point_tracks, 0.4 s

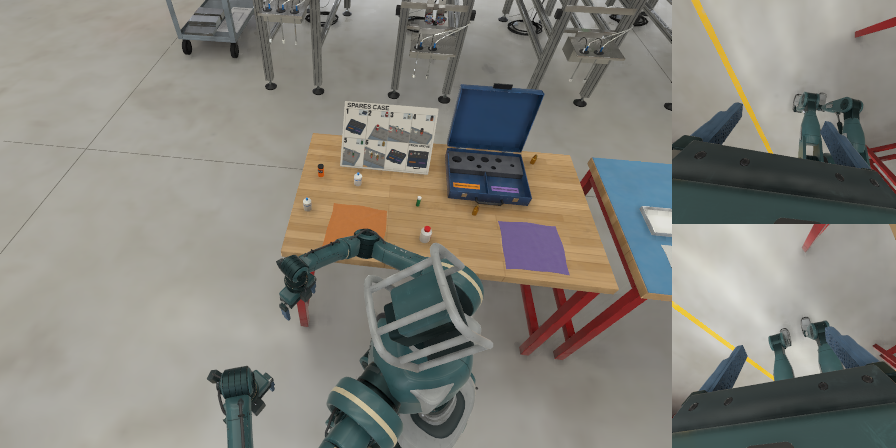R -116 253 1221, 0 62 79, 62 -62 48, 110. L -210 469 975, 0 62 79, 62 -62 48, 110. Base. Camera 1272, 0 -62 -79
0: (296.0, 283.3, 1.127)
1: (285.2, 316.6, 1.189)
2: (312.2, 287.7, 1.252)
10: (244.3, 392.9, 0.881)
11: (270.9, 384.6, 1.007)
12: (234.1, 427.5, 0.944)
base: (0.000, 0.000, 0.000)

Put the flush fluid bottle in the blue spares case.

0: (300.1, 280.1, 1.132)
1: (289.0, 312.5, 1.197)
2: (315.8, 285.0, 1.256)
10: (244.5, 392.9, 0.881)
11: (271.1, 384.6, 1.006)
12: (234.3, 427.6, 0.943)
